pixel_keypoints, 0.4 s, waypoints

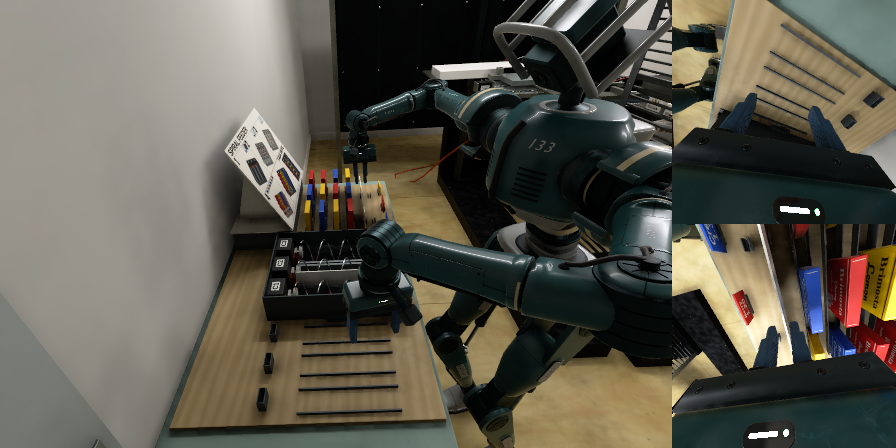R 88 -157 1243, 9 83 55, -100 8 5, 18. L 72 199 657, 1 81 59, -96 16 -21, 72. Base. Camera 678, -5 -84 -55

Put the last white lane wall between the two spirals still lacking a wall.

R522402520530448519519449519 L541589500515664501559650499 B500500500
